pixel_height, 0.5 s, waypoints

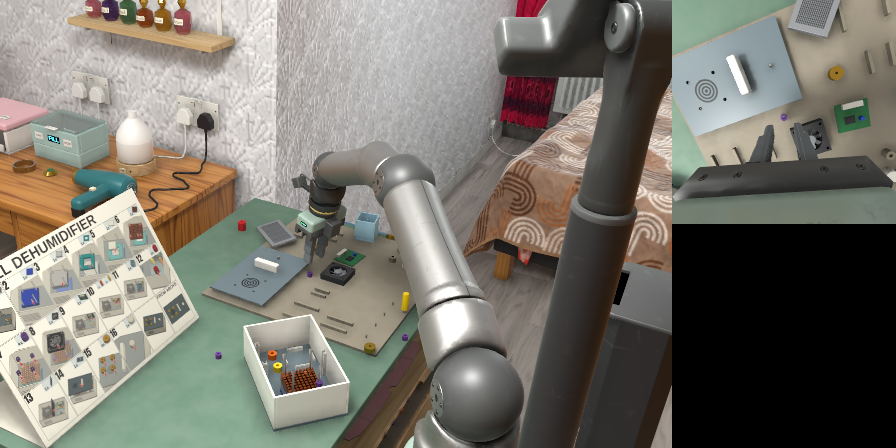R -9 850 1430, -13 99 12, 67 0 74, 28. Base. Camera 921, 2 47 88, 100 -5 0

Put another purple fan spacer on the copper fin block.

R310270023500500500500 B500500500
